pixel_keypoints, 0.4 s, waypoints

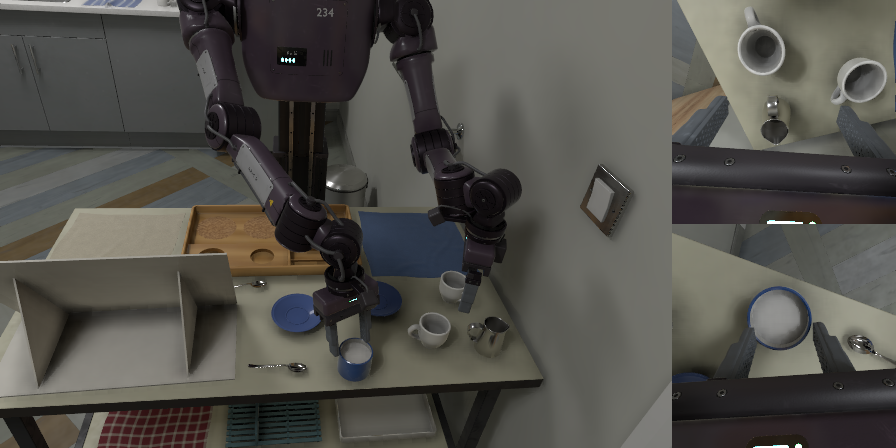R 26 218 892, 8 90 44, -86 28 -42, 56. L 251 117 921, -7 81 58, 27 -54 80, 110. Base. Camera 758, 7 -81 -58

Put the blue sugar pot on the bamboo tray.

R508584496532653501487680489 L644516500 B500500499
